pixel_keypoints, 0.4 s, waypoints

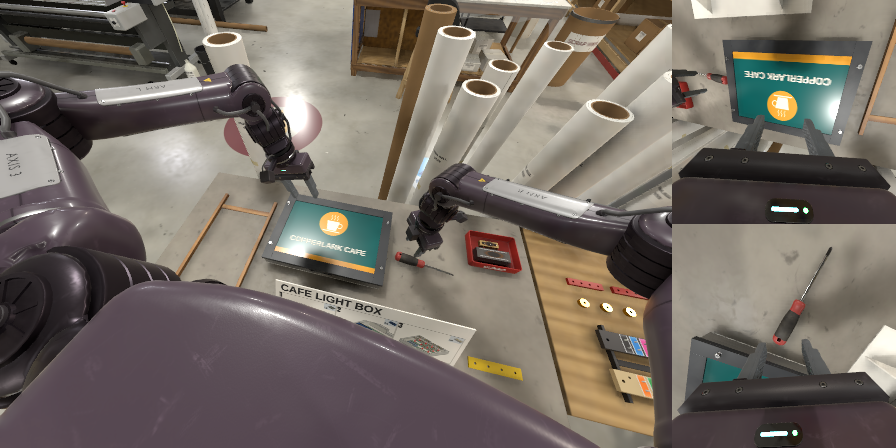R 247 69 709, 0 53 85, 24 82 -52, 50. L -89 -87 633, 29 57 77, -92 -5 39, 55. Base. Head 23 57. Camera 1628, 0 -54 -84

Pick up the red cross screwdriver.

R599508501585523501584551500 L470400449487456442510448414 B500500500
